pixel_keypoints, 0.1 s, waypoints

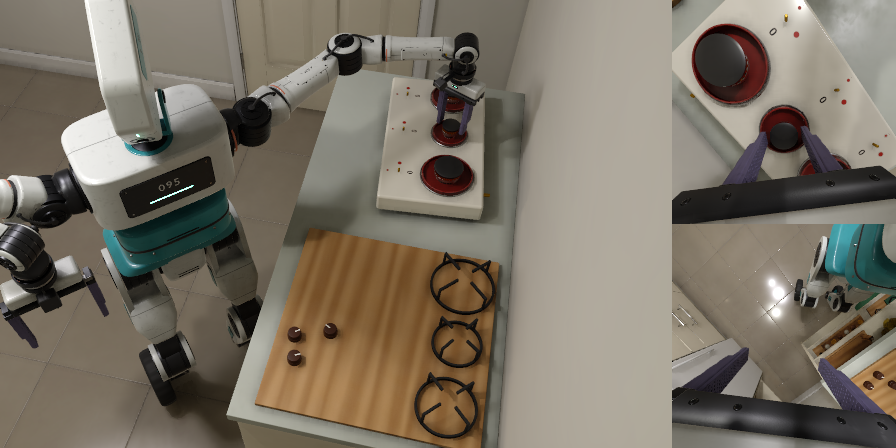R -519 194 1315, 0 60 80, 87 -40 30, 128. L 322 -279 1885, 0 60 80, -79 -50 37, 62. Base. Camera 1452, 0 -60 -80

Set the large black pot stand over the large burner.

R213600500 L621296493602335493627354493 B500500500
